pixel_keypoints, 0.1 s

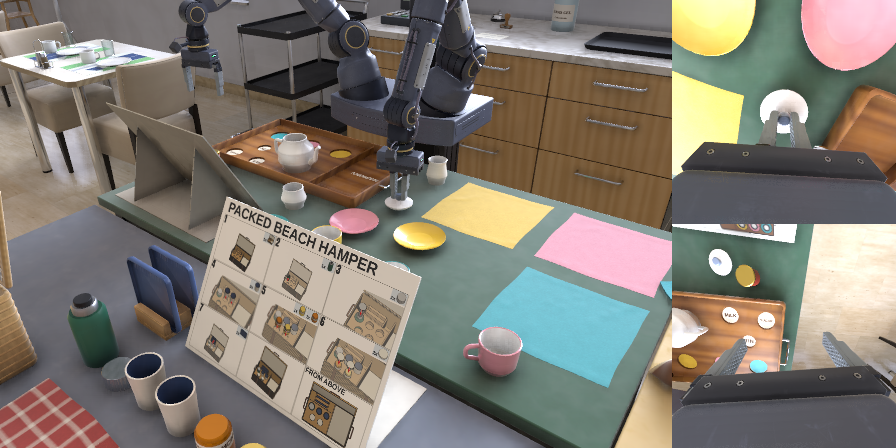R -406 -418 1690, 3 86 51, -87 -22 43, 110. L 165 -78 1426, 3 86 51, -89 -20 40, 17. Base. Camera 711, -3 -86 -51

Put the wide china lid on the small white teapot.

R363239500 L563374490557437488565440492
